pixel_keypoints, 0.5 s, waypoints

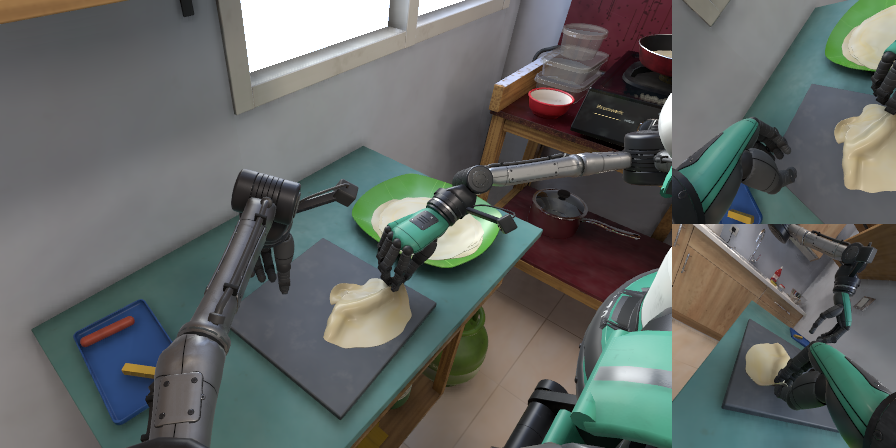R 107 102 761, -33 85 41, -74 3 -67, 0, tips 15 40 124, 21 53 126, 4 52 125, -13 47 121, -28 49 109. L -86 85 674, 7 86 51, 34 46 -82, 20, tips 15 -29 125, 21 -64 125, 4 -64 125, -12 -65 121, -27 -67 109. Base. Camera 611, 0 -76 -65

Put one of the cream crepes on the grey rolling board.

R586497499t501509498i500495498m500499499r500500500l500500500 L472470574488573568478558558t500499500i500501500m500500500r500500500l500500500 B500500500
